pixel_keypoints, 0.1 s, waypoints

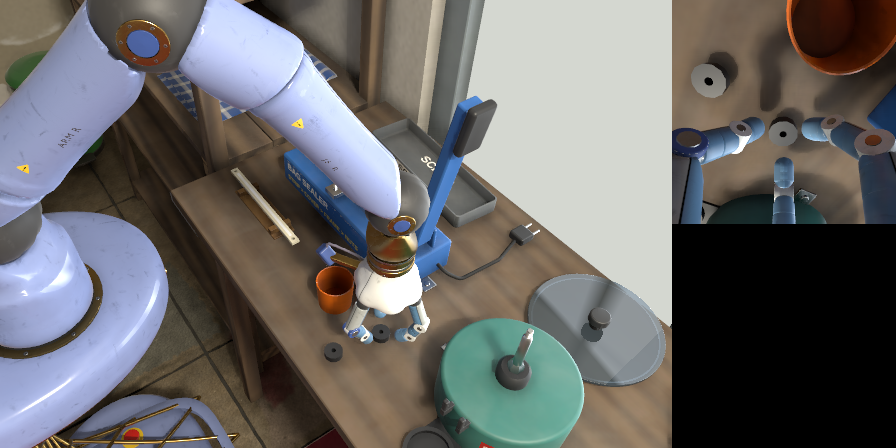R 67 146 870, 0 67 74, 82 -41 38, 37, tips 0 -27 146, 23 13 145, -23 13 146. Base. Camera 1562, 0 -69 -73

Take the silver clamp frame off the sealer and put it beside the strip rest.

R556519433515637424581578455t500469501i527516501m473516500 B500500500
